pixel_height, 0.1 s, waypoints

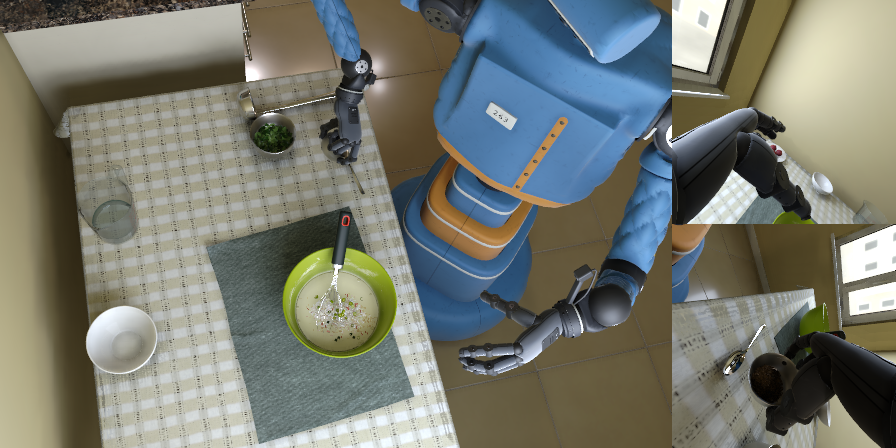R 106 1581 846, -53 82 -22, 42 3 -91, 39, tips 16 7 120, 27 81 115, 6 45 63, -14 43 56. L 332 1199 313, -87 38 32, 39 13 91, 96, tips 17 13 122, 29 -106 124, 6 -107 125, -18 -107 121. Camera 1658, 7 92 38, 100 -8 0

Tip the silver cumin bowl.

R329149078509496513485t501511500i499491498m500500500r500500500 L477325460500500500500
